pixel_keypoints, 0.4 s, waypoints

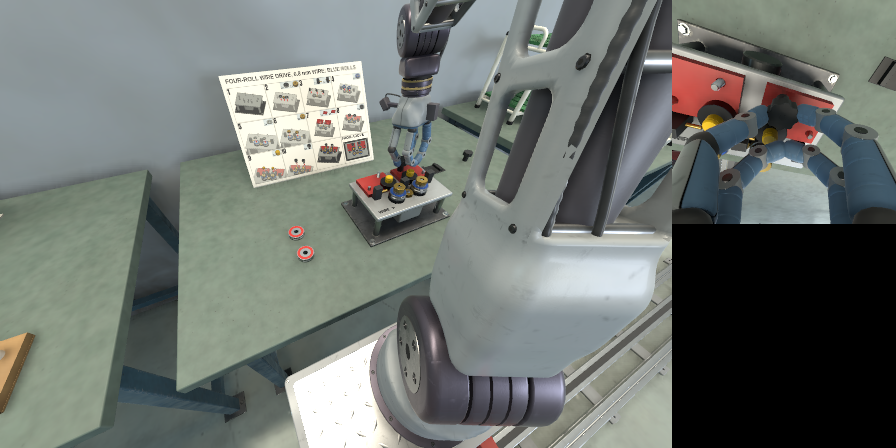R 184 -162 567, 12 74 66, 72 -52 46, 21, tips 18 -19 146, 18 18 146, -18 5 141, -18 -4 141. Base. Head -24 48. Camera 443, 0 -67 -74

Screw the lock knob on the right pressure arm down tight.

R577327501566406506575403487t500535480i500454469m500470479r500530478 E499500
